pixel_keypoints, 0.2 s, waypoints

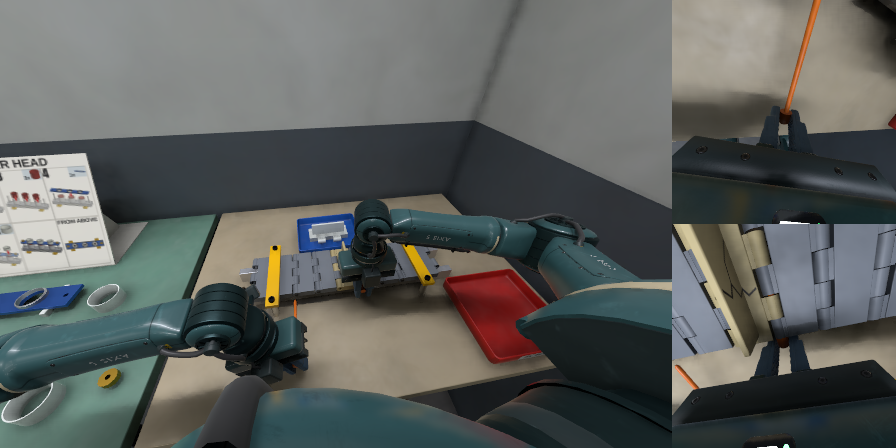R 62 155 522, 0 77 64, 99 -10 13, 15. L -71 253 404, 34 69 64, 93 -36 -10, 14. Base. Camera 494, 0 -77 -64

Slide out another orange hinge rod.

R530547498522599500530597497 L423673500466706502455710498 B500500500
